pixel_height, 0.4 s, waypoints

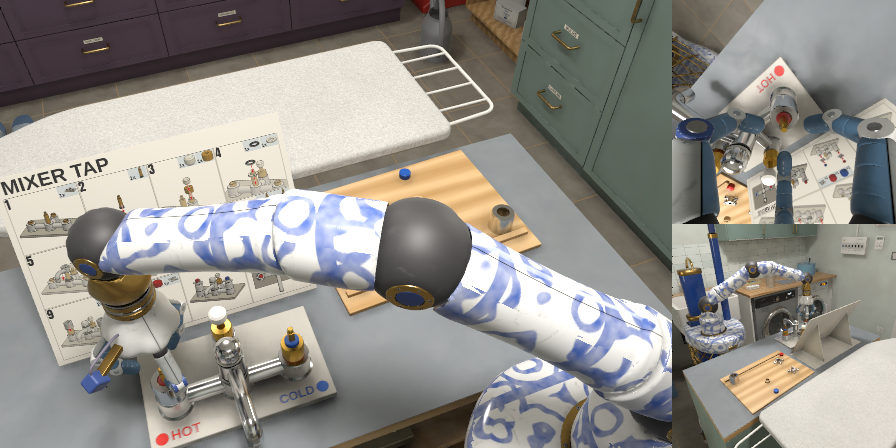R -252 734 428, -1 100 1, -65 -1 76, 47, tips 0 -32 133, 27 16 133, -27 16 133. Base. Camera 853, -2 73 68, 100 3 0

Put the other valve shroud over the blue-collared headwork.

R171351138500499500506t500497503i503502503m497501503
